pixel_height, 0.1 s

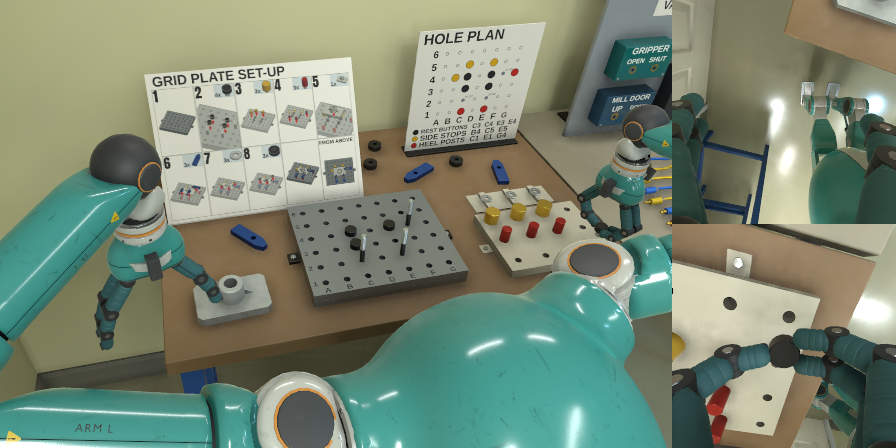R 539 729 851, 0 100 0, 51 0 -86, 16, tips 0 -18 129, 12 15 131, -12 14 131. L -213 597 508, -1 100 0, 87 1 49, 126, tips 0 75 145, 12 -74 147, -12 -74 147. Base. Camera 787, 2 65 76, 100 -3 0

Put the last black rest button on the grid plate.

R580223075500492500485t500503499i500496498m500496498 L160312189 B500500500
